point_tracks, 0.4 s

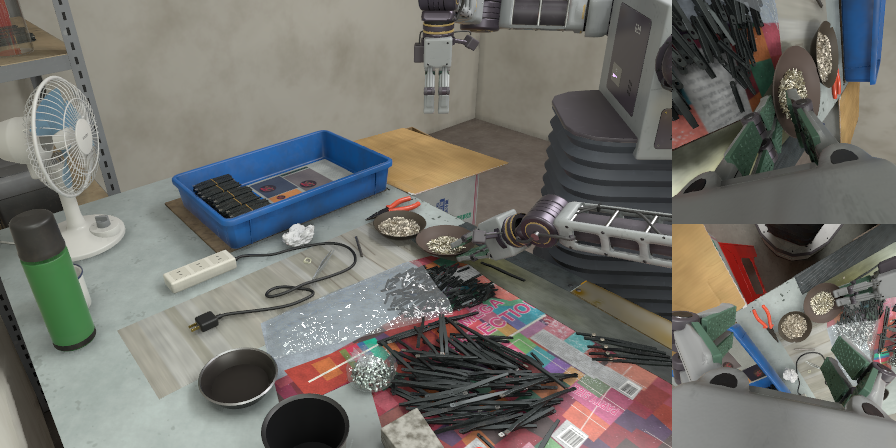R 220 -264 1245, 6 86 50, -15 50 -85, 112. L 282 50 1220, -42 24 87, -41 -91 5, 18. Camera 1416, -6 -87 -50
0: (436.8, 47.0, 1.185)
1: (435.3, 93.5, 1.301)
2: (435.1, 112.9, 1.189)
10: (504.3, 233.9, 1.115)
11: (462.4, 238.4, 1.221)
12: (469.8, 254.3, 1.219)

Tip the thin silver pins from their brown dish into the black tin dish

0: (436.9, 47.0, 1.185)
1: (435.3, 93.6, 1.301)
2: (435.0, 112.9, 1.189)
10: (505.2, 236.2, 1.115)
11: (465.0, 244.2, 1.220)
12: (468.9, 252.6, 1.219)
